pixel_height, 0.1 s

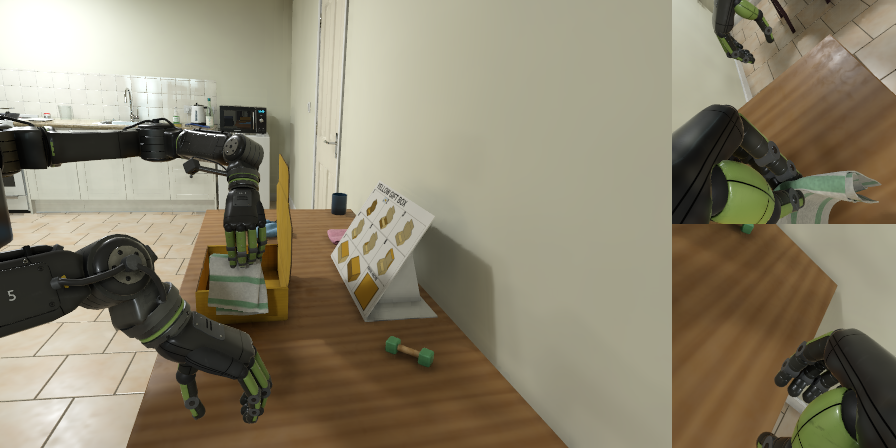R -122 371 421, 0 100 0, 95 0 31, 41, tips 15 19 124, 21 75 125, 4 75 126, -12 75 122, -28 78 110. L -178 311 739, 1 100 0, -19 0 98, 0, tips 15 -35 125, 21 -50 125, 4 -50 126, -12 -47 121, -27 -49 109. Base. Camera 511, 2 29 96, 100 -5 0

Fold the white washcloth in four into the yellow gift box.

R222403140500500500499t500500500i500500500m500500500l500500500 L235239225500499501501t502483494i499508497m501504498r500500500l500499500 B500500500
